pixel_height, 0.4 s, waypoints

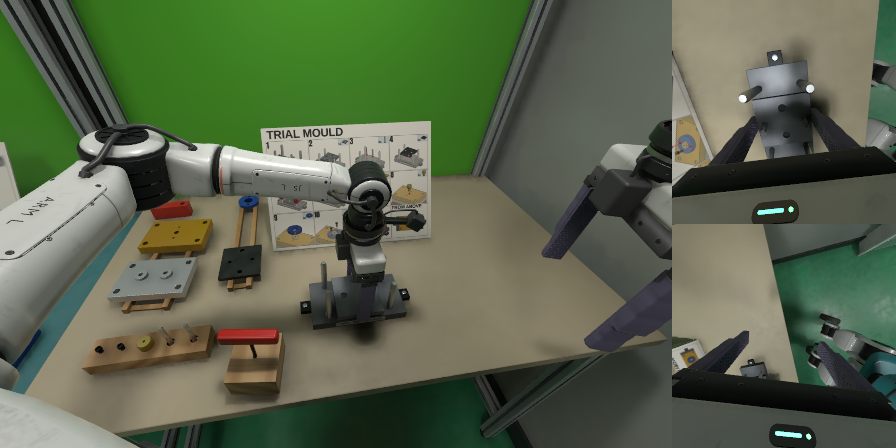R 305 286 213, 0 100 0, -22 0 -98, 128. L 45 474 343, 0 100 0, 15 0 -99, 96. Base. Camera 506, 0 64 77, 100 0 0

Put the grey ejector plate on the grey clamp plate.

R575288220 L356292034500499500490 B499500500
